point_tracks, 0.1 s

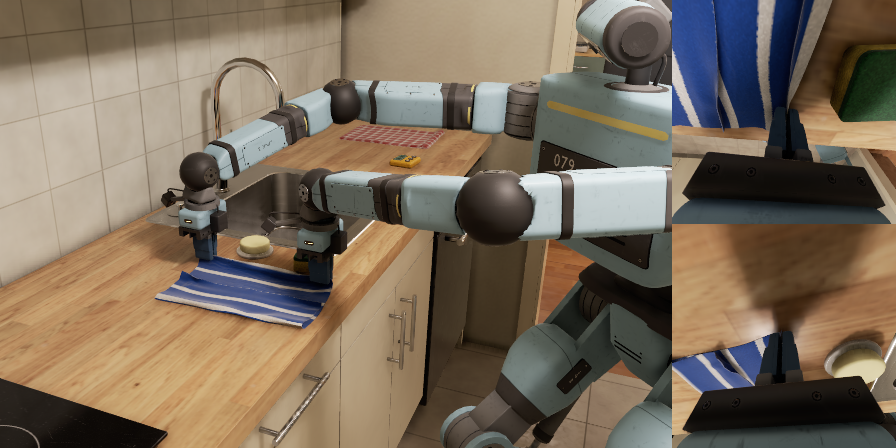R -267 57 1351, -1 92 39, 42 -35 84, 2. L -28 97 1251, 0 92 39, 42 -36 84, 2. Camera 1485, 1 -93 -37
0: (200.6, 196.2, 1.304)
1: (201.8, 253.1, 1.342)
2: (208.2, 248.9, 1.360)
10: (319.5, 215.4, 1.204)
11: (322.7, 271.3, 1.261)
12: (317.5, 276.3, 1.242)

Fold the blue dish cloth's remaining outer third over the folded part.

0: (193.1, 185.8, 1.271)
1: (195.9, 242.8, 1.317)
2: (201.8, 238.5, 1.333)
10: (313.4, 204.5, 1.172)
11: (318.6, 260.7, 1.233)
12: (313.9, 265.6, 1.217)
